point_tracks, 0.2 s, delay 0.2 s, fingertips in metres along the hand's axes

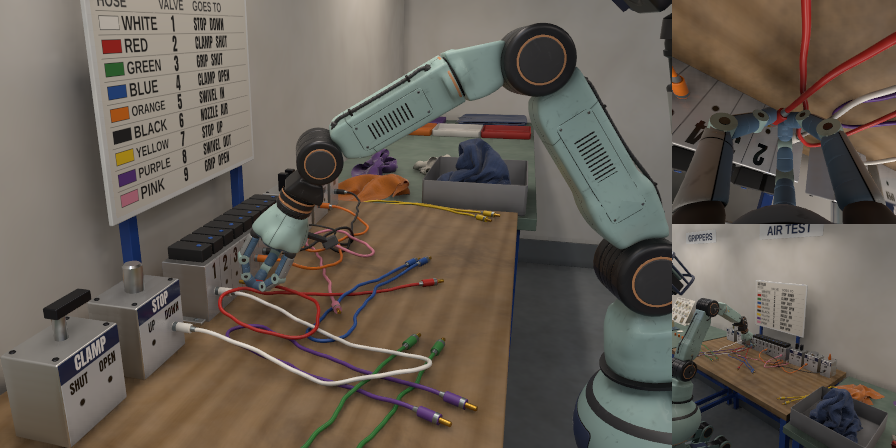R -137 98 1044, -44 81 38, -25 29 -92, 5, tips 0 -17 144, 5 5 145, -5 4 145. Base. Camera 461, -1 -95 -30
0: (283.8, 223.4, 0.999)
1: (257.9, 277.6, 1.056)
2: (252.5, 283.1, 1.033)
3 thumb: (0.000, -0.017, 0.144)
4 index: (0.005, 0.005, 0.145)
5 middle: (-0.005, 0.004, 0.145)
base: (0.000, 0.000, 0.000)

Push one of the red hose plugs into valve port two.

0: (283.4, 224.5, 1.000)
1: (257.9, 277.5, 1.061)
2: (250.7, 284.8, 1.030)
3 thumb: (0.000, 0.001, 0.135)
4 index: (-0.018, -0.011, 0.126)
5 middle: (0.019, -0.011, 0.125)
